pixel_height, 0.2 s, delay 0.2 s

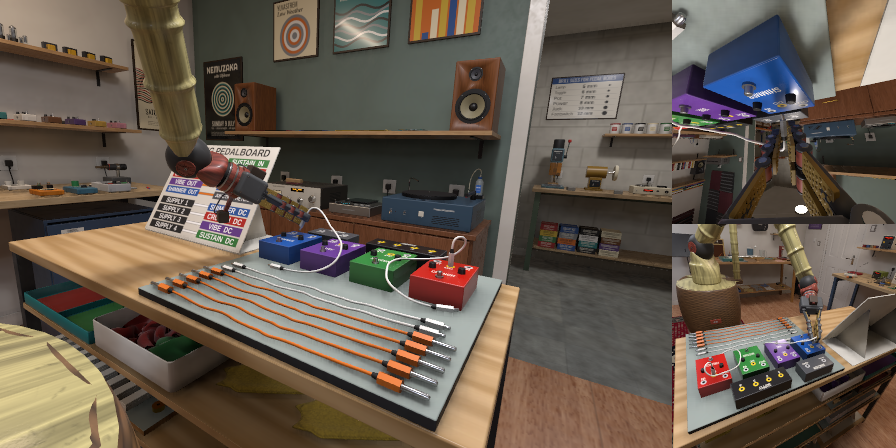R -79 146 803, 75 47 47, -53 0 85, 9. Camera 253, 1 20 98, 100 -4 0

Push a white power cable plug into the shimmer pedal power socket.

R300219096500500500496
